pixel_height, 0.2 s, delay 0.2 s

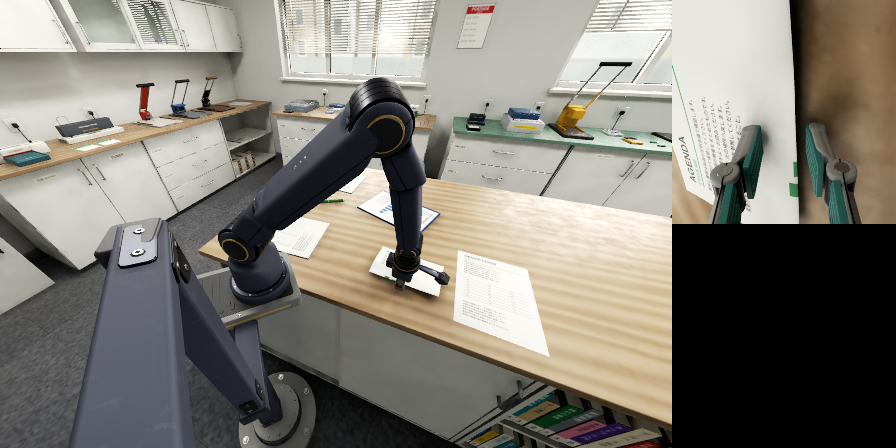R 200 546 433, 17 94 30, -45 34 -82, 30. Camera 570, 0 61 79, 100 0 0

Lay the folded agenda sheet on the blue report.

R401279024500500500476
